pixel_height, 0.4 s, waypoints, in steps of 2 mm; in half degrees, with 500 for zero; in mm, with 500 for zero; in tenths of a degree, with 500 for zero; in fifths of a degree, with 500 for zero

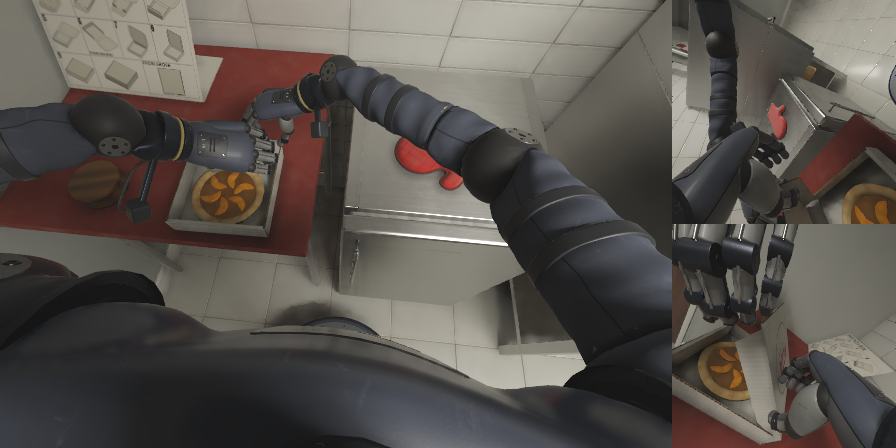R -151 533 447, -29 96 3, -95 -29 8, 39, tips 15 19 125, 21 74 125, 4 74 125, -13 75 122, -28 77 110. L -159 459 324, 5 88 47, -100 1 9, 41, tips 15 -19 124, 21 -75 125, 4 -76 125, -12 -75 122, -27 -78 109. Base. Head 11 66. Camera 1523, 0 91 41, 100 0 0

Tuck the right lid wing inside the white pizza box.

R267137495500500500501i500501501m500500500r500500500l500500500 L256162515504501500501t500500500i500500500m500500500r500500500 B500500500
